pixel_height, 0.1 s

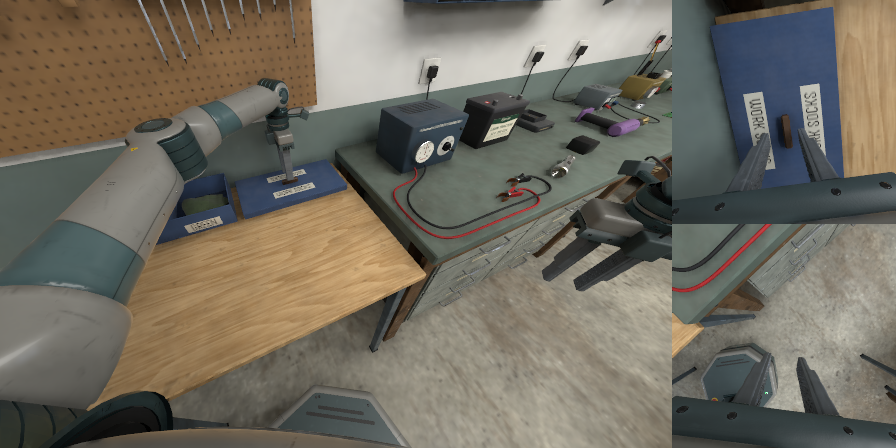R 445 388 223, 0 100 0, 92 0 -40, 42. L -177 463 698, 0 100 0, 43 0 -90, 46. Base. Head 6 46. Camera 530, 0 73 69, 100 0 0

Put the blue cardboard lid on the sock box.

R565277142 L289177047500501500500 B500500500
